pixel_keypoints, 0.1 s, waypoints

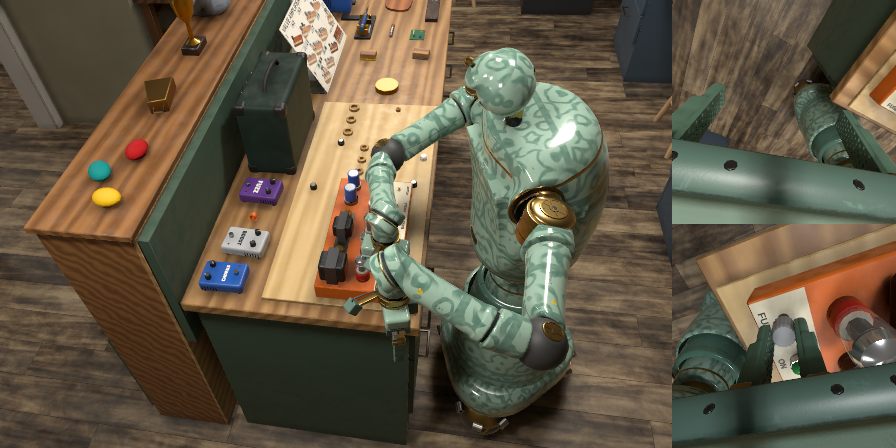R 128 129 1476, 8 68 73, -96 -14 23, 22. L 121 222 1199, 8 68 73, -9 -72 68, 110. Base. Camera 2079, -8 -68 -73

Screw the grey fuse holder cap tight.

R547529500551581497546568504 L556607499552620500561699500 B500500500
